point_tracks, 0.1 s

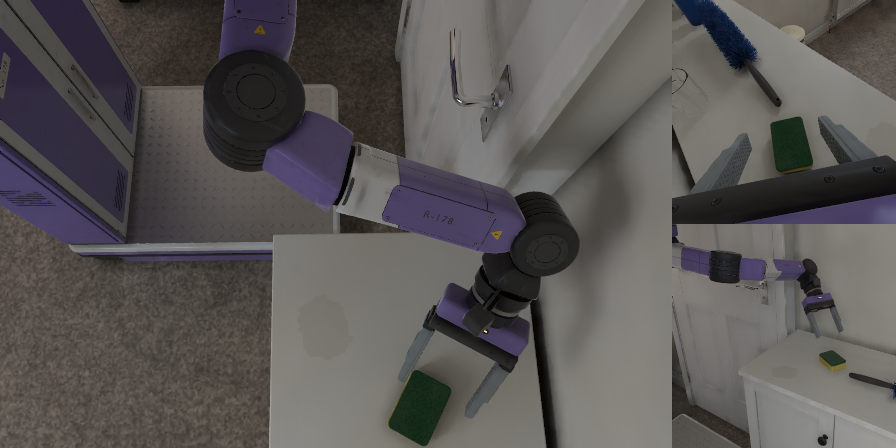R 138 220 781, -33 80 49, -88 -45 14, 87. Camera 941, 0 -30 -95
0: (479.0, 322.9, 0.721)
1: (474.8, 407.0, 0.773)
2: (402.4, 367.8, 0.788)

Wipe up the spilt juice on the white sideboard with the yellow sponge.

done
